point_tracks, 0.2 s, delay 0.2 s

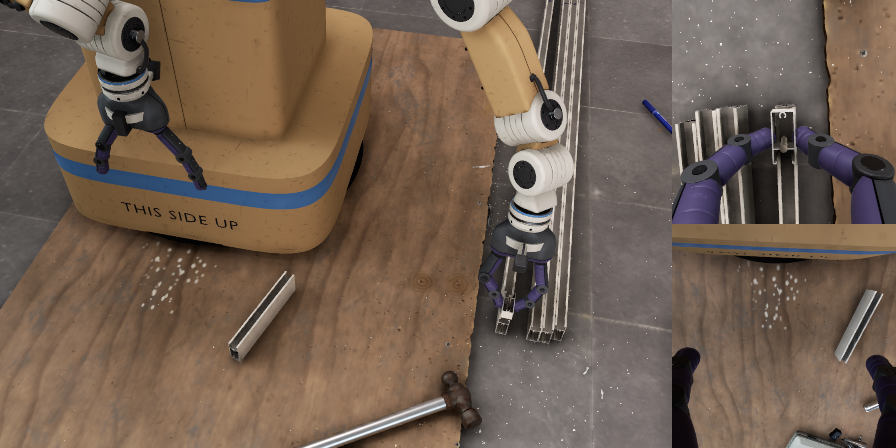R -262 -72 1008, 1 68 74, 97 16 -16, 126, tips 0 -74 146, 0 74 147. L 271 121 1115, -6 84 54, -96 -19 19, 12, tips 0 14 146, 0 -14 146. Camera 961, -1 -68 -74
0: (130.9, 104.7, 0.919)
1: (101.8, 164.6, 1.019)
2: (198.2, 180.3, 0.996)
3: (0.000, -0.074, 0.146)
4: (0.000, 0.074, 0.147)
10: (523.3, 236.7, 1.050)
11: (497.8, 298.0, 1.118)
12: (518.3, 302.2, 1.112)
13: (0.000, 0.014, 0.146)
14: (0.000, -0.014, 0.146)

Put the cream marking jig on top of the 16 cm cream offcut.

0: (130.8, 104.5, 0.919)
1: (101.8, 164.6, 1.019)
2: (198.1, 180.2, 0.996)
10: (524.8, 229.5, 1.039)
11: (502.6, 292.7, 1.106)
12: (515.6, 295.4, 1.102)
13: (0.000, 0.001, 0.141)
14: (0.000, 0.004, 0.138)
